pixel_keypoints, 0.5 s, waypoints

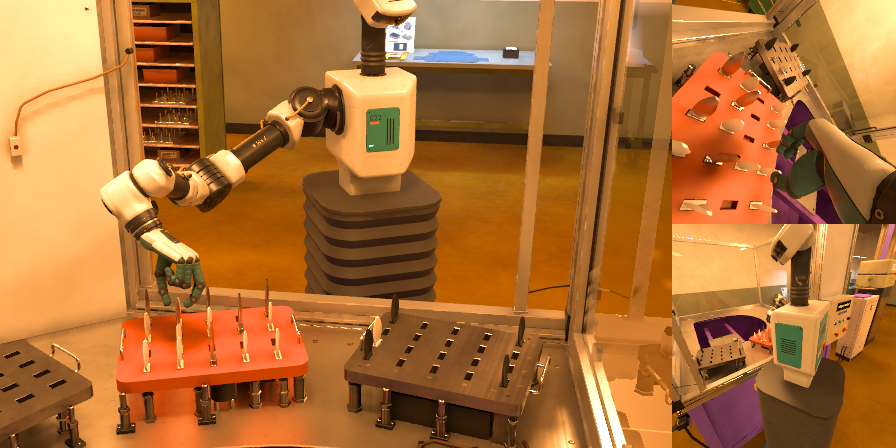R -302 144 1542, -3 100 5, 99 3 -11, 26, tips 15 26 125, 23 67 125, 6 68 125, -10 40 66, -22 39 59. Base. Camera 879, 0 -94 -35

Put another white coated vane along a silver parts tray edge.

R342518500327610500353613500t500500500m500500500r500500499l500500500 B500500500
